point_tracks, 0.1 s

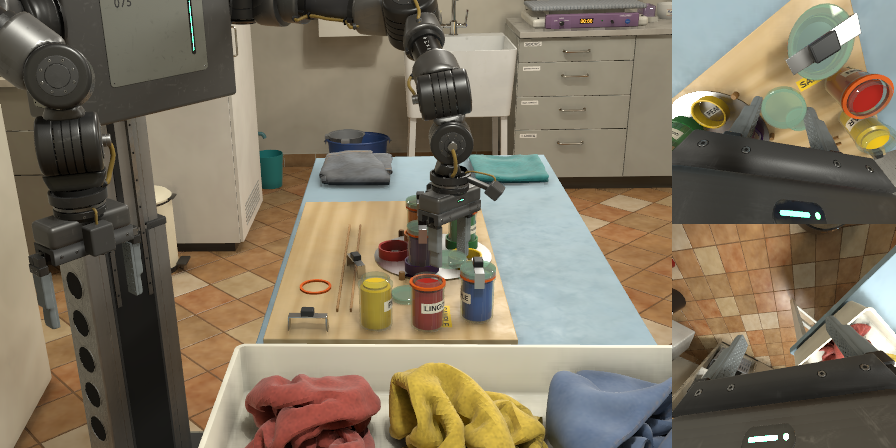R -309 98 1039, 3 93 36, 68 -29 68, 110. L 201 53 1430, 4 94 35, -75 26 -60, 59. Base. Camera 1522, -4 -93 -36
0: (79.9, 211.9, 0.996)
1: (47.3, 318.2, 0.995)
2: (136.5, 282.5, 1.083)
10: (449.2, 188.7, 1.388)
11: (433.4, 259.7, 1.406)
12: (463.2, 247.0, 1.454)
base: (0.000, 0.000, 0.000)

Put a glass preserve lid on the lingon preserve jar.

0: (79.4, 212.5, 0.995)
1: (46.9, 318.8, 0.994)
2: (136.1, 283.0, 1.083)
10: (435.4, 182.5, 1.343)
11: (420.2, 254.6, 1.366)
12: (448.7, 243.7, 1.406)
